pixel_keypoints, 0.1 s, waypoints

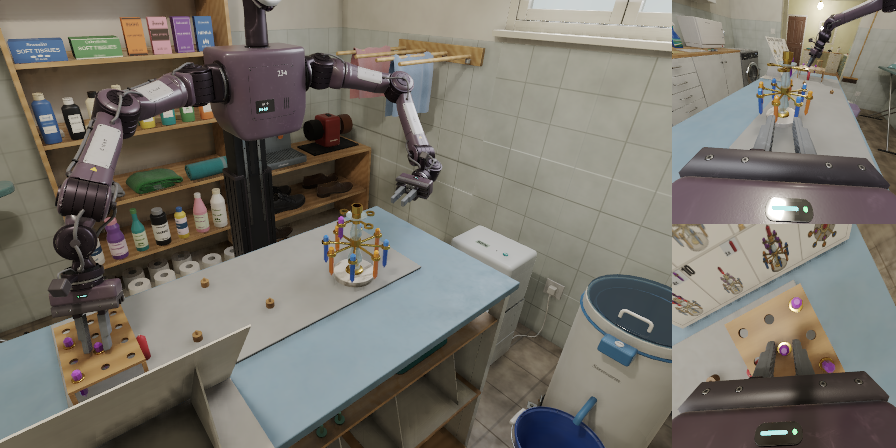R -464 234 783, 8 98 18, -97 12 -23, 24. L 194 -73 1242, -60 53 -61, -80 -30 52, 25. Base. Camera 1521, 1 -87 -49

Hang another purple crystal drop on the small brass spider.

R251590499269675497255679502 L580436500555460500568466500 B500499500
